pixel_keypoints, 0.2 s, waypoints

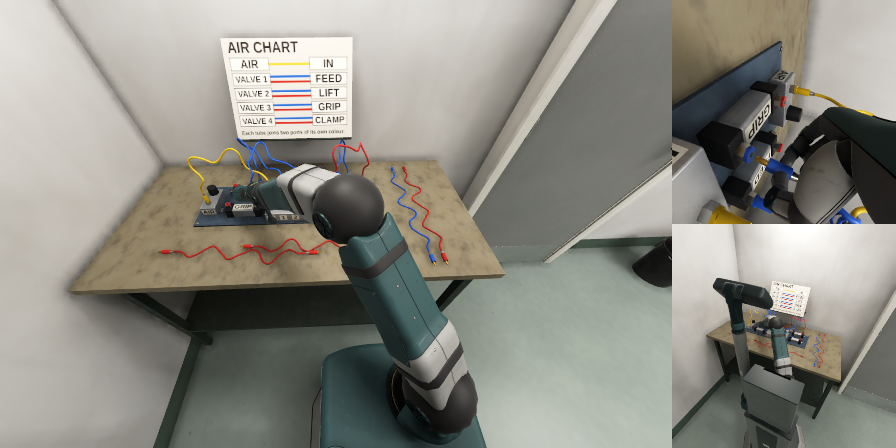R -293 -112 808, 3 -22 98, -100 -3 2, 0, tips 18 35 106, 19 56 107, 7 45 63. Base. Head 0 49. Camera 1473, 0 -66 -75

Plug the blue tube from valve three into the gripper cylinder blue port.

R405461507420455507418455506t501520487i504481487m500500500 E500500
